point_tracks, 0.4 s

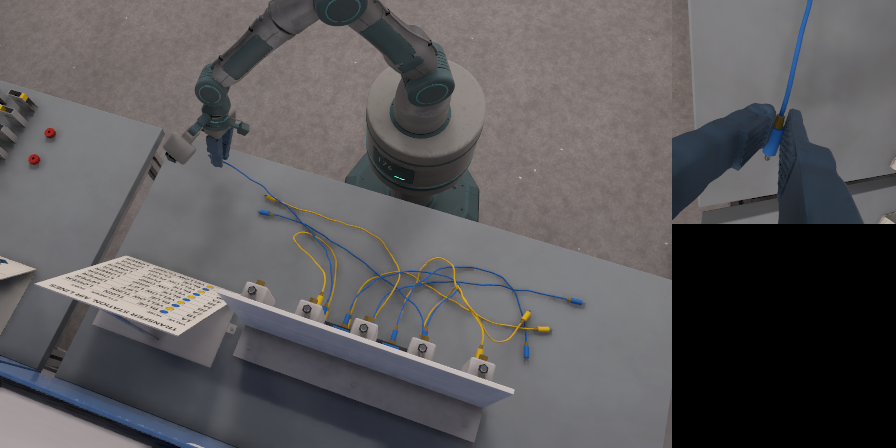R -314 -168 1559, -11 63 77, -43 66 -61, 10. Base. Camera 1437, -5 -37 -93
0: (215.0, 125.4, 1.466)
1: (220.0, 156.4, 1.568)
2: (213.9, 163.0, 1.550)
base: (0.000, 0.000, 0.000)

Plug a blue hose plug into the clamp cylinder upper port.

0: (214.5, 125.4, 1.463)
1: (219.3, 157.0, 1.562)
2: (214.1, 162.6, 1.547)
